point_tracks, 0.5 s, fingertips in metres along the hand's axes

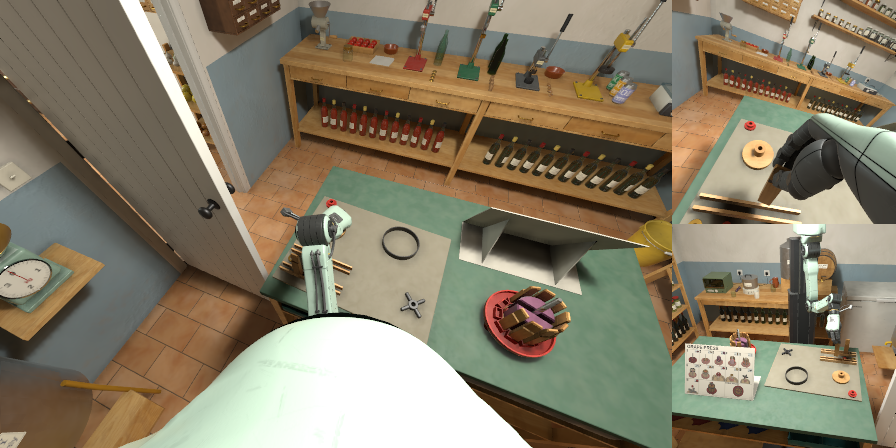R -32 24 850, -20 43 88, 63 -63 46, 3, tips 19 46 149, 30 67 150, 9 69 149, -14 51 67. Base. Camera 895, 0 -59 -80
0: (332.3, 213.4, 0.745)
1: (322.8, 232.8, 0.845)
2: (327.4, 228.3, 0.855)
3 thumb: (0.019, 0.046, 0.149)
4 index: (0.030, 0.067, 0.150)
5 middle: (0.009, 0.069, 0.149)
6 ring: (-0.014, 0.051, 0.067)
base: (0.000, 0.000, 0.000)

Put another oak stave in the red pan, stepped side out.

0: (380.7, 224.6, 0.697)
1: (367.9, 239.9, 0.805)
2: (373.7, 237.8, 0.810)
3 thumb: (0.023, 0.071, 0.138)
4 index: (0.028, 0.053, 0.145)
5 middle: (0.008, 0.057, 0.144)
6 ring: (-0.014, 0.052, 0.067)
